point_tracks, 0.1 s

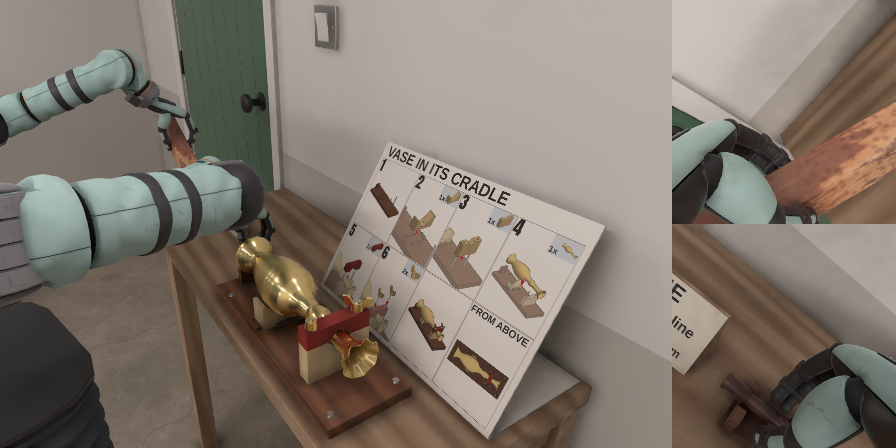R -179 36 1067, -8 83 55, 86 -23 46, 22, tips 13 22 105, 17 57 106, 4 56 106. L -364 -185 1142, 0 90 43, -83 24 -50, 31, tips 13 -17 105, 18 -61 105, 4 -62 105. Base. Camera 522, 0 -90 -44
0: (251.4, 191.8, 1.001)
1: (243.0, 242.2, 1.057)
2: (261.3, 237.5, 1.077)
3: (0.013, 0.022, 0.105)
4: (0.017, 0.057, 0.106)
5: (0.004, 0.056, 0.106)
10: (170.6, 90.7, 1.090)
11: (167.2, 145.1, 1.130)
12: (189.1, 141.5, 1.155)
13: (0.013, -0.017, 0.105)
14: (0.018, -0.061, 0.105)
15: (0.004, -0.062, 0.105)
base: (0.000, 0.000, 0.000)

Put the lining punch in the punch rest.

0: (251.4, 185.8, 0.995)
1: (243.1, 236.8, 1.051)
2: (261.3, 232.2, 1.071)
3: (0.013, 0.021, 0.105)
10: (170.4, 90.3, 1.090)
11: (170.4, 144.2, 1.133)
12: (185.8, 141.7, 1.151)
13: (0.016, -0.047, 0.095)
14: (0.017, -0.042, 0.100)
15: (0.004, -0.052, 0.102)
